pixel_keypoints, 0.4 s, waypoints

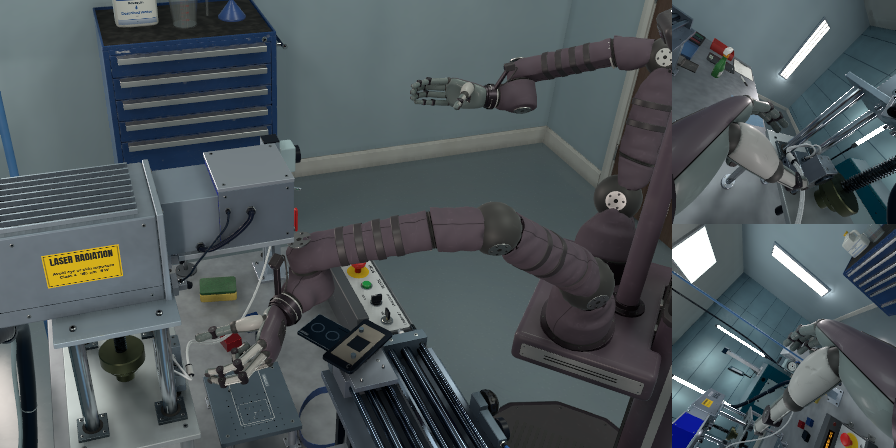R 248 -314 1946, -70 33 -63, -70 -43 56, 114, tips 15 -24 137, 21 109 141, 4 109 141, -13 110 136, -28 111 118. L -223 227 1377, -94 32 -13, -30 -55 78, 82, tips 15 3 143, 23 -93 141, 6 -93 140, -9 -32 69, -23 -32 62. Camera 2103, 3 -83 -56

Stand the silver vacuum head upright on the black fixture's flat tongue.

R627294500620324500578296500 L402664503335672506343735504t500504497i500502500m500503500r500500501l501500500
